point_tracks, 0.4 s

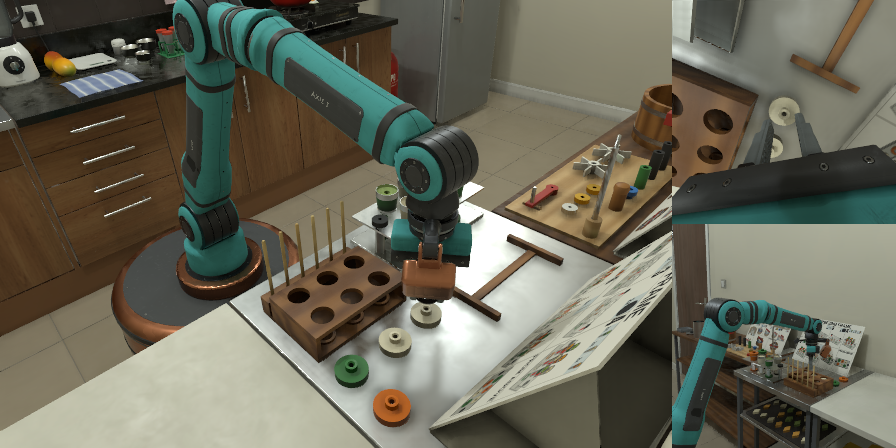R 143 106 742, 5 83 56, 98 7 -20, 31. Camera 570, -5 -82 -56
0: (430.7, 228.1, 0.674)
1: (409.8, 289.3, 0.747)
2: (442.8, 292.5, 0.737)

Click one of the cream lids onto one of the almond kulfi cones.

0: (429.9, 240.1, 0.687)
1: (409.4, 299.2, 0.760)
2: (441.8, 302.4, 0.750)
